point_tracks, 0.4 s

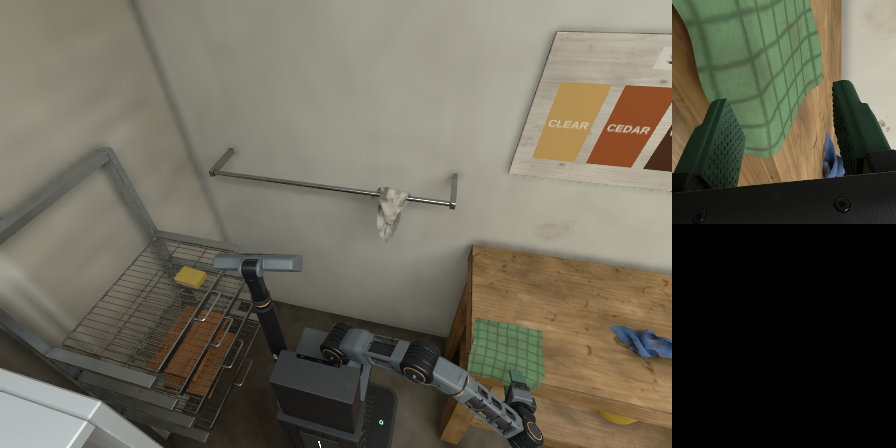R 572 511 1154, 27 -40 87, 4 -90 -43, 61. Camera 2147, -5 -72 -69
0: (519.0, 413.7, 1.050)
1: (509.3, 390.1, 1.172)
2: (515.6, 372.3, 1.137)

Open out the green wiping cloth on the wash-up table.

0: (517.5, 419.7, 1.053)
1: (508.6, 392.5, 1.173)
2: (515.1, 376.6, 1.132)
